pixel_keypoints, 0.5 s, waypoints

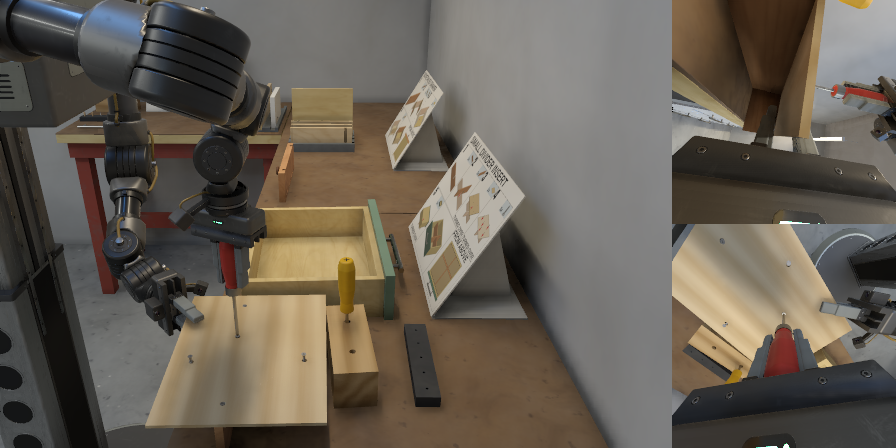R -167 85 912, 0 91 42, -91 -18 38, 27. L -245 177 995, 67 31 -68, 0 -91 -42, 22. Base. Camera 1469, 0 -91 -42

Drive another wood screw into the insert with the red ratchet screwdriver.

R392484503400589504397581503 L331607500361634500363663500 B500500500
